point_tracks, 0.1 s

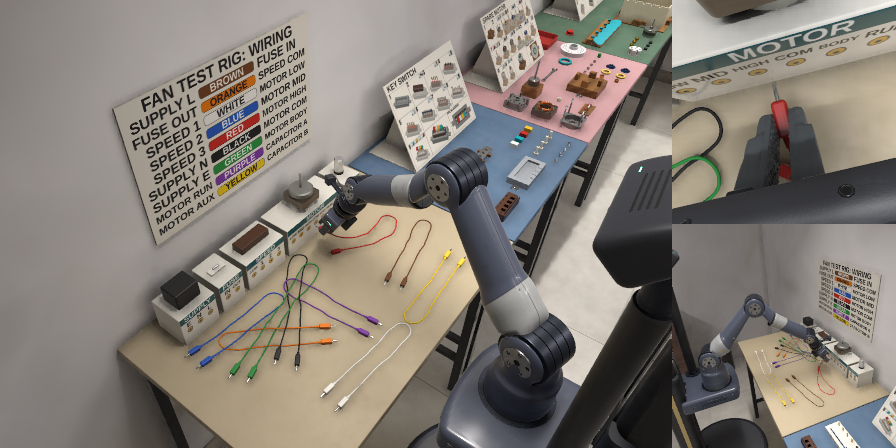R -28 13 1516, -41 43 80, 58 -56 59, 11. Base. Camera 1906, 0 -73 -68
0: (342.8, 207.9, 1.420)
1: (321.4, 230.7, 1.507)
2: (328.0, 224.5, 1.525)
base: (0.000, 0.000, 0.000)

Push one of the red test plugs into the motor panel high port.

0: (338.4, 212.6, 1.419)
1: (318.8, 233.9, 1.511)
2: (323.4, 229.8, 1.523)
